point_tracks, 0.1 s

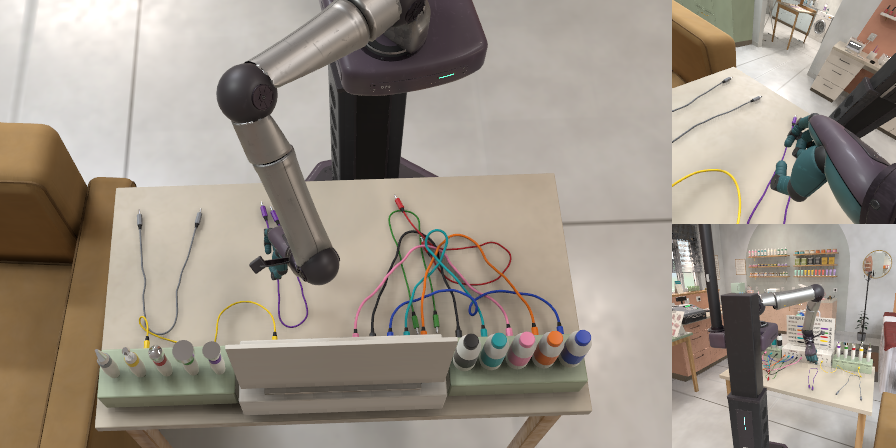R -136 78 1839, -30 49 82, -24 -87 43, 12, tips 18 28 106, 18 67 108, 6 43 74, -10 40 66, -21 39 60. Base. Camera 2581, -1 -44 -90
0: (283.9, 232.5, 1.741)
1: (270.7, 267.6, 1.832)
2: (267.4, 253.8, 1.846)
3: (0.018, 0.028, 0.106)
4: (0.018, 0.067, 0.108)
5: (0.006, 0.043, 0.074)
6: (-0.010, 0.040, 0.066)
7: (-0.021, 0.039, 0.060)
base: (0.000, 0.000, 0.000)

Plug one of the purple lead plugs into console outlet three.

0: (284.7, 226.9, 1.752)
1: (268.4, 257.3, 1.848)
2: (269.7, 243.2, 1.862)
4: (0.017, 0.067, 0.108)
5: (0.006, 0.043, 0.073)
7: (-0.021, 0.039, 0.059)
